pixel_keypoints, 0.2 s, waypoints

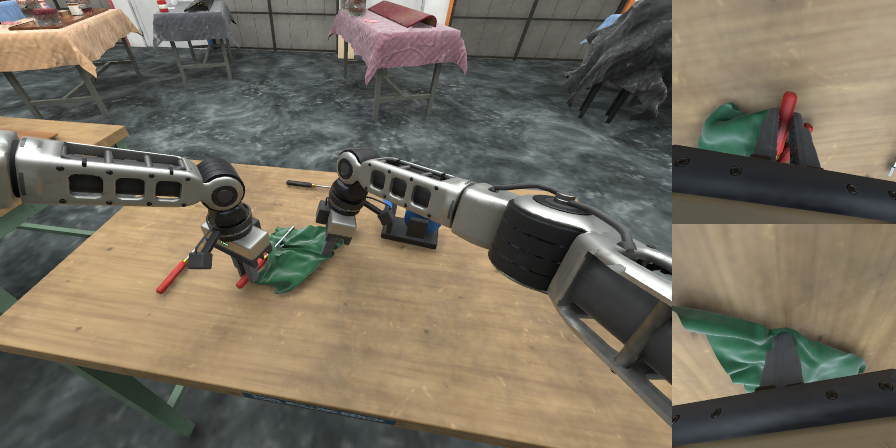R -19 54 618, -28 74 62, 2 64 -76, 0. L -170 96 554, 0 73 68, -87 -34 36, 13. Base. Camera 1325, 0 -74 -68

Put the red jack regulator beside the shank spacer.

R506476509491533511491546503 L398503496407566495418574500 B500500500
